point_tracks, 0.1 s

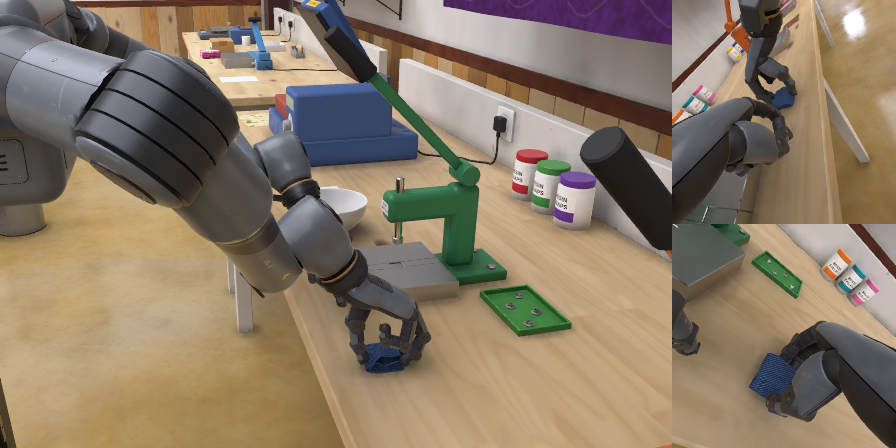R 65 178 897, -2 93 37, 99 -4 16, 40, tips 17 20 123, 26 76 125, 6 77 124, -13 41 61. L -22 99 1024, 6 95 31, -64 -20 75, 0, tips 35 -77 94, 29 -110 121, 6 -40 65, -13 -37 60. Camera 524, 0 -93 -38
0: (385.9, 273.6, 0.853)
1: (360.5, 353.2, 0.892)
2: (402.7, 350.0, 0.902)
3: (0.017, 0.020, 0.123)
4: (0.026, 0.076, 0.125)
5: (0.006, 0.077, 0.124)
6: (-0.013, 0.041, 0.061)
10: (315.7, 213.2, 0.988)
11: (317.2, 283.7, 1.032)
12: (325.0, 287.1, 1.017)
13: (0.035, -0.077, 0.094)
14: (0.029, -0.110, 0.121)
15: (0.006, -0.040, 0.065)
16: (-0.013, -0.037, 0.060)

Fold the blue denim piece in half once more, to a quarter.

0: (391.5, 273.2, 0.853)
1: (360.6, 351.9, 0.891)
2: (405.1, 350.4, 0.902)
3: (0.016, 0.016, 0.123)
4: (0.026, 0.078, 0.125)
5: (0.006, 0.078, 0.124)
6: (-0.013, 0.040, 0.065)
13: (0.035, -0.077, 0.095)
14: (0.030, -0.110, 0.121)
